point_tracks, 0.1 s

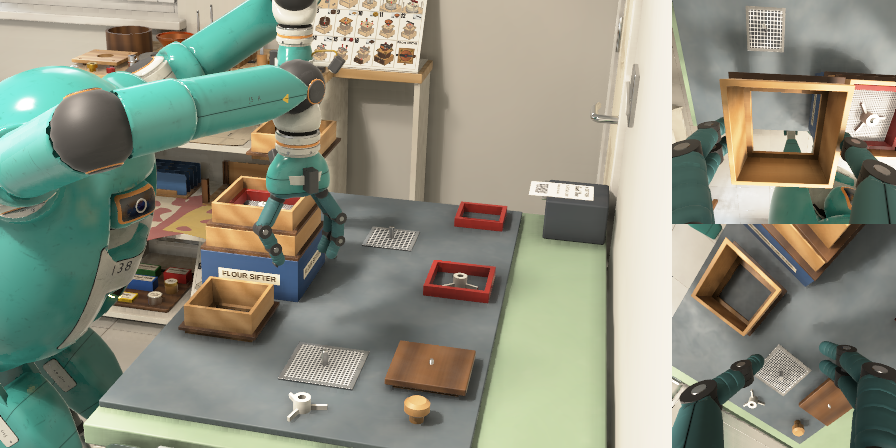R -53 38 1355, -1 93 38, 87 -18 47, 60, tips 0 -30 145, 12 46 147, -12 47 147. L -69 -160 1644, -1 93 38, -26 36 -90, 110, tips 0 65 147, 12 -63 147, -12 -63 147. Base. Camera 688, 1 -93 -38
0: (296.9, 169.1, 1.310)
1: (271.3, 256.1, 1.337)
2: (322.1, 245.1, 1.374)
3: (0.000, -0.030, 0.145)
4: (0.012, 0.046, 0.147)
5: (-0.012, 0.047, 0.147)
10: (293.9, 58.4, 1.599)
11: (282.2, 139.5, 1.585)
12: (304.9, 118.4, 1.702)
13: (0.000, 0.065, 0.147)
14: (0.012, -0.063, 0.147)
15: (-0.012, -0.063, 0.147)
base: (0.000, 0.000, 0.000)

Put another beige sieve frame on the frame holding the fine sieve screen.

0: (306.8, 201.2, 1.284)
1: (280.9, 289.4, 1.310)
2: (332.1, 277.2, 1.348)
10: (285.3, 58.4, 1.552)
11: (273.9, 140.5, 1.545)
12: (295.7, 121.4, 1.649)
13: (0.000, 0.039, 0.149)
14: (0.012, -0.041, 0.149)
15: (-0.012, -0.042, 0.149)
